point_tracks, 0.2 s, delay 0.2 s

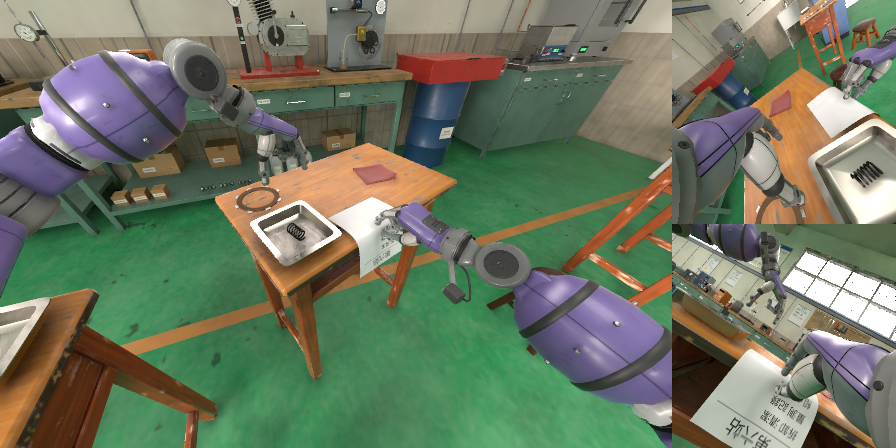R 109 16 504, -46 18 87, -47 -88 -6, 2, tips 15 40 125, 15 70 126, 6 43 75, -10 40 67. L -110 -115 493, 1 74 67, -77 44 -47, 57, tips 15 2 124, 15 -96 125, 6 -44 74, -10 -40 66. Head 25 42. Camera 1099, 0 -75 -66
0: (426.8, 220.0, 0.400)
1: (385.5, 234.4, 0.505)
2: (381.2, 225.9, 0.504)
3: (0.015, 0.040, 0.125)
4: (0.015, 0.070, 0.126)
5: (0.006, 0.043, 0.075)
6: (-0.010, 0.040, 0.067)
10: (274.6, 112.2, 0.412)
11: (269.1, 176.7, 0.474)
12: (299.7, 165.2, 0.511)
13: (0.015, 0.002, 0.124)
14: (0.015, -0.096, 0.125)
15: (0.006, -0.044, 0.074)
16: (-0.010, -0.040, 0.066)
head: (0.444, 0.726)

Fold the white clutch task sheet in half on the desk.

0: (428.8, 219.6, 0.397)
1: (386.7, 233.8, 0.502)
2: (382.7, 225.9, 0.500)
3: (0.015, 0.047, 0.125)
4: (0.015, 0.069, 0.125)
5: (0.006, 0.044, 0.075)
10: (274.5, 112.3, 0.412)
11: (269.2, 176.7, 0.475)
12: (299.5, 165.3, 0.511)
16: (-0.010, -0.041, 0.066)
head: (0.446, 0.727)
